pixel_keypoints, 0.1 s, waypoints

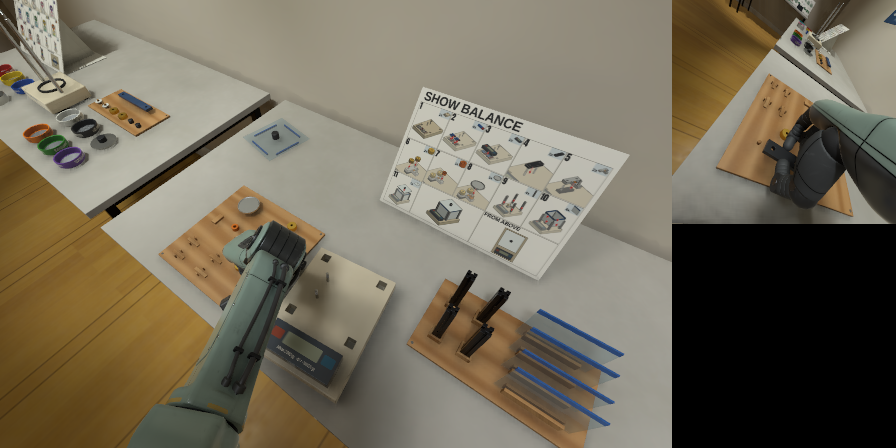R -179 121 701, 3 61 79, -69 -56 46, 8, tips 22 37 128, 24 73 130, 8 54 77, -13 51 69. Base. Camera 661, -3 -61 -79

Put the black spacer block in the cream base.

R403529479421580485415571481t500502499i500496499m500500500r500499501
